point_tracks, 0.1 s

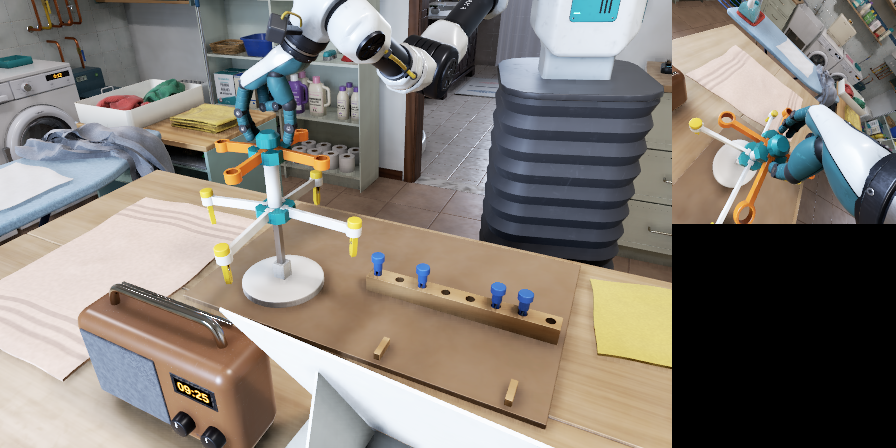R -104 -142 785, 4 87 49, -90 -18 40, 49, tips 15 15 125, 24 79 125, 6 79 126, -10 40 64, -21 39 59. Base. Camera 553, -4 -87 -49
0: (260.1, 52.7, 0.726)
1: (287.8, 134.7, 0.771)
2: (250.5, 129.8, 0.798)
3: (0.015, 0.015, 0.125)
4: (0.024, 0.079, 0.125)
5: (0.006, 0.079, 0.126)
6: (-0.010, 0.040, 0.064)
7: (-0.021, 0.039, 0.059)
base: (0.000, 0.000, 0.000)

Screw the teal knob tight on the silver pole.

0: (259.5, 52.6, 0.726)
1: (290.4, 131.4, 0.784)
2: (246.4, 132.8, 0.786)
3: (0.015, 0.014, 0.125)
6: (-0.010, 0.040, 0.065)
7: (-0.021, 0.039, 0.060)
